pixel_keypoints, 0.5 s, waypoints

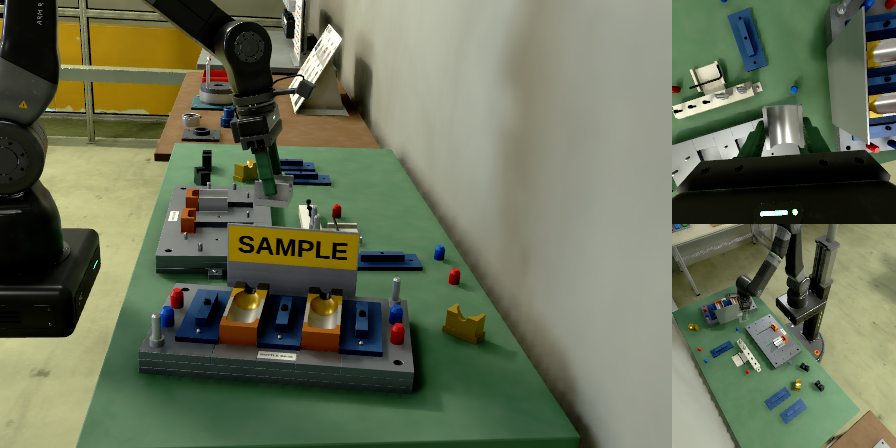R -104 -69 1196, 18 92 34, -10 36 -93, 50. Base. Camera 1412, 6 -93 -37

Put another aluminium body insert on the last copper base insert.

R360354590377441585376457598 B500500500
